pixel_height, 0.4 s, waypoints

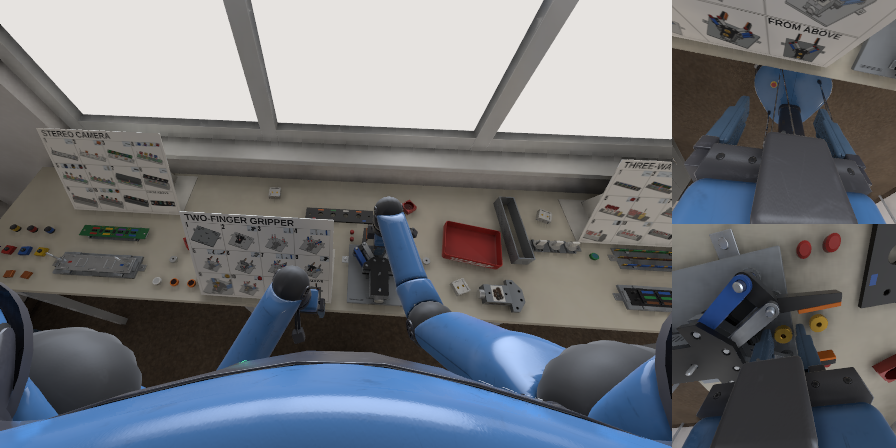R 145 853 421, 1 100 0, 7 0 100, 34. L -92 775 187, 0 100 0, 100 0 -7, 94. Base. Camera 886, 0 86 51, 100 0 0

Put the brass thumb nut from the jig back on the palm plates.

R377246027500500500483 L302309112 B500500500
